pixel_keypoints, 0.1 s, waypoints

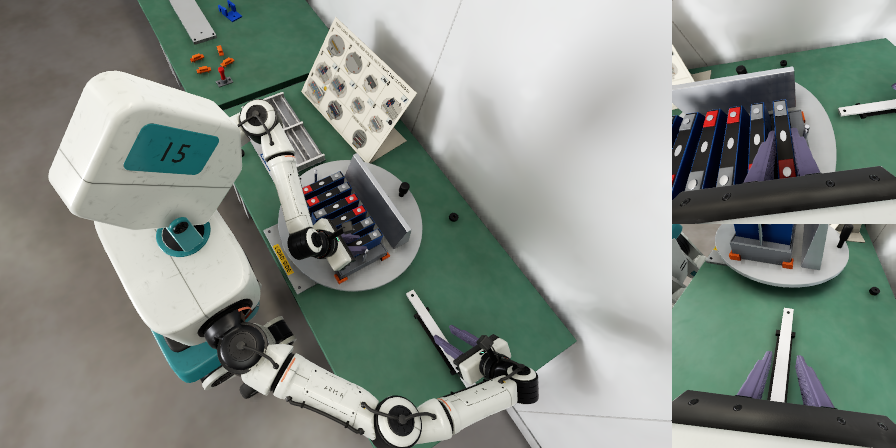R 305 308 1010, -33 -11 94, 87 -43 26, 44. L 64 58 1035, 52 5 85, 49 80 -35, 27. Base. Camera 1096, 6 -43 -90

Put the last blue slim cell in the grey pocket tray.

R638693500 L500529500527541498516517501 B500500500
